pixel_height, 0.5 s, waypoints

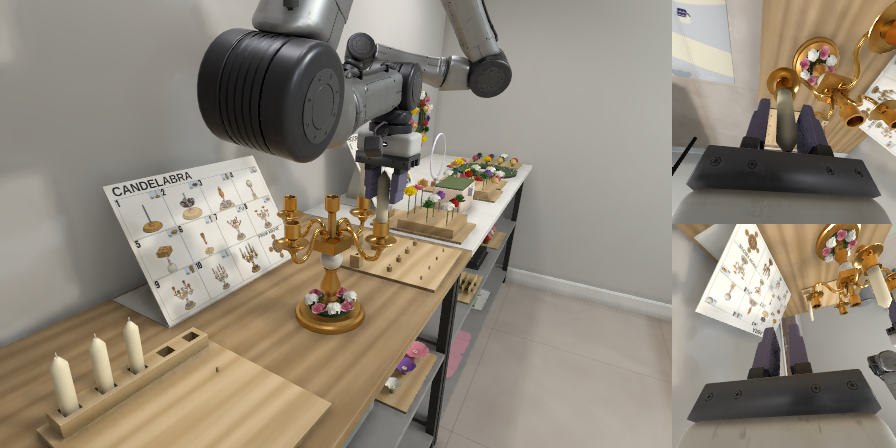R -8 83 1028, -38 82 -42, 74 0 -67, 15. L 88 184 666, -2 100 2, -86 -2 51, 34. Base. Camera 473, 1 34 94, 100 -2 0

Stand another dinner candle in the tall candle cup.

L385158346 B500500500
